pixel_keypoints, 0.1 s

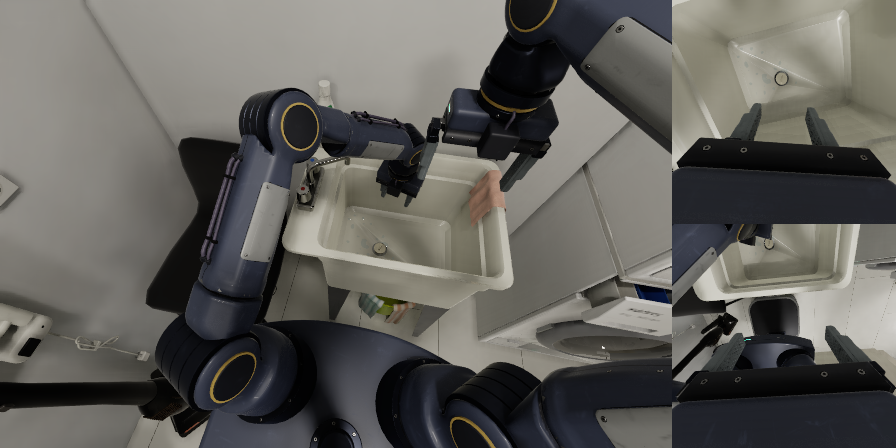R 190 -71 425, 0 53 85, 98 17 -10, 110. L 169 -75 814, 7 41 91, 87 42 -26, 60. Camera 1527, 0 -53 -85

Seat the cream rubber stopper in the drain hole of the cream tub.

R667320500582417500672436500 L566410463573458467546442468
